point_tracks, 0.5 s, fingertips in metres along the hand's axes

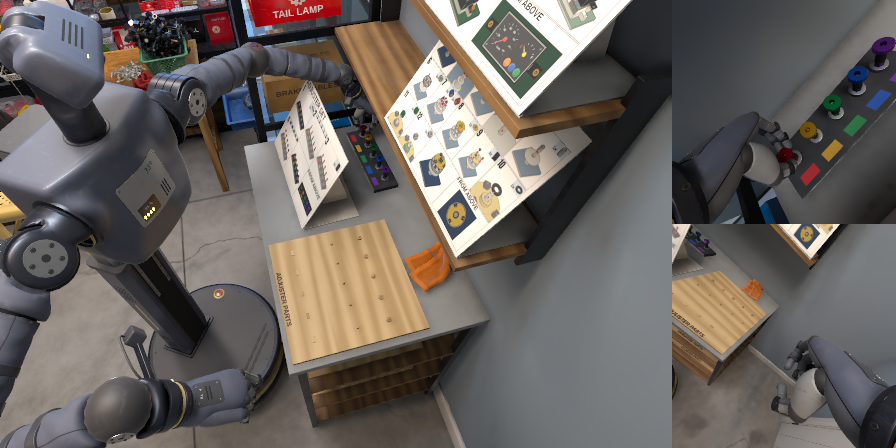R -172 294 690, 1 58 81, 93 -31 21, 11, tips 17 28 107, 17 66 108, 6 43 74, -10 40 66, -21 39 60. L 102 -354 1509, -13 59 80, -99 -5 -12, 18, tips 18 -30 124, 23 -61 124, 6 -65 125, -10 -43 56, -22 -41 51. Base. Camera 1082, -1 -58 -81
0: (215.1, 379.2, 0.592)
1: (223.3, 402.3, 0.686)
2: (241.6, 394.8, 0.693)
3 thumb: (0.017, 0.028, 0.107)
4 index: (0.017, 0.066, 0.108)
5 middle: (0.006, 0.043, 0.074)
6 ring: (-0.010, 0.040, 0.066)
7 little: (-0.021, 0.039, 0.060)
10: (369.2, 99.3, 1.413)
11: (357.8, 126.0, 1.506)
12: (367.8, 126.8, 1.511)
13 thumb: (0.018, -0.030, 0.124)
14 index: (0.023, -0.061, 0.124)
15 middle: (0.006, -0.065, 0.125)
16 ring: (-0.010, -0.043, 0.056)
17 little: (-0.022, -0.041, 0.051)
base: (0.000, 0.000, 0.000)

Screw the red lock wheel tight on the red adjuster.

0: (215.0, 379.3, 0.592)
1: (223.1, 402.5, 0.686)
2: (241.6, 394.9, 0.693)
5 middle: (0.006, 0.043, 0.073)
7 little: (-0.021, 0.039, 0.059)
10: (369.0, 99.0, 1.414)
11: (359.3, 126.0, 1.508)
12: (365.8, 126.4, 1.511)
13 thumb: (0.016, -0.031, 0.123)
14 index: (0.024, -0.062, 0.124)
15 middle: (0.006, -0.064, 0.125)
17 little: (-0.021, -0.041, 0.052)
